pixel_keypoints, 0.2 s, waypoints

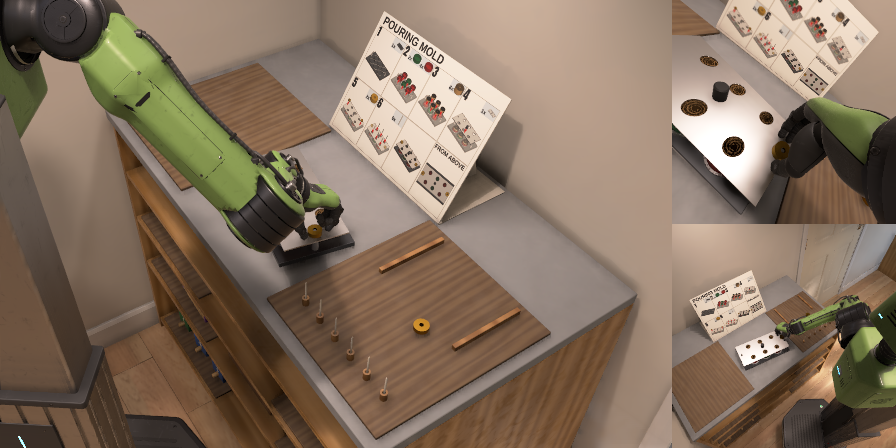R -41 8 1508, -2 73 68, 80 -40 45, 37, tips 15 21 124, 23 73 125, 6 73 126, -10 40 66. Base. Camera 1120, 1 -72 -69

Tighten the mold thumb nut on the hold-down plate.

R475441495474516499481495499t500505500i500489501m500491500r500500500 B500500500
